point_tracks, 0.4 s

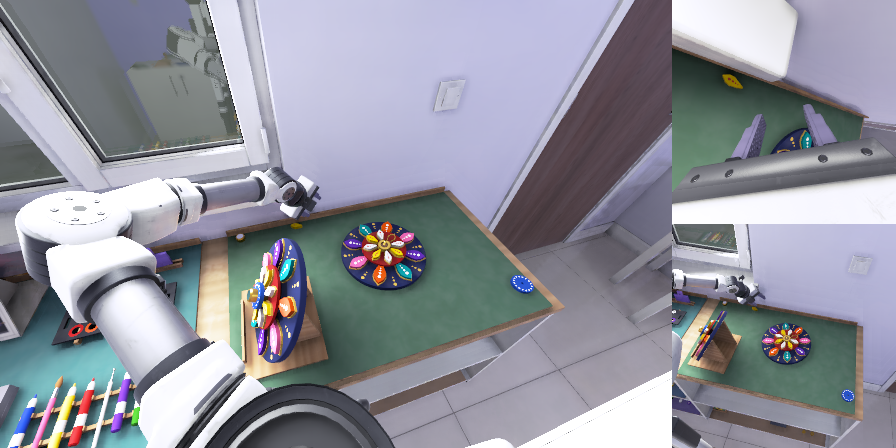R -77 -59 825, 25 14 96, 55 -83 -2, 54. Base. Camera 1437, 0 -71 -71
0: (295.3, 194.9, 0.710)
1: (304.0, 214.0, 0.826)
2: (316.9, 194.4, 0.824)
base: (0.000, 0.000, 0.000)

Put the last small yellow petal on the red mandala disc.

0: (289.2, 207.9, 0.741)
1: (289.4, 217.3, 0.862)
2: (310.7, 210.7, 0.856)
